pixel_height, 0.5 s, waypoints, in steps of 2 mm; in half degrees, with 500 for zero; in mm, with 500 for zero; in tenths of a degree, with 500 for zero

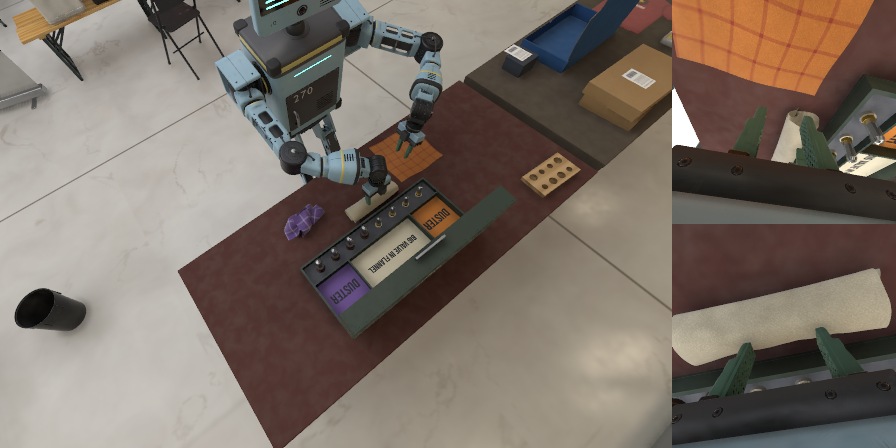R 68 1174 716, 0 100 1, 79 0 61, 72. L 190 1113 899, -27 94 -20, 60 0 -80, 40. Base. Camera 2036, -8 89 45, 100 9 0

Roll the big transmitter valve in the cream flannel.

R378200427500500500500 L401151461 B500500500
